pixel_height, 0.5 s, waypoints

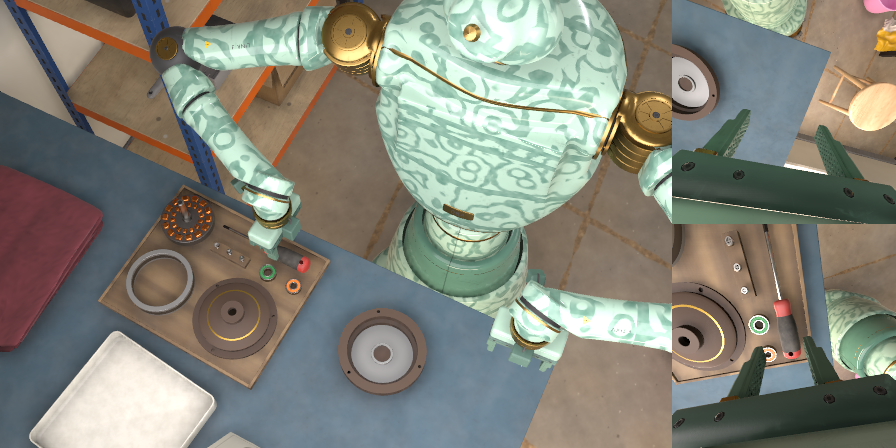R -160 1443 666, 0 100 0, 48 0 88, 47. L 255 1359 415, 0 100 0, 92 0 -40, 80. Base. Camera 1545, -3 90 44, 100 4 0

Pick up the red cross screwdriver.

R282253038500502500500 L517352186500500500500 B500500500
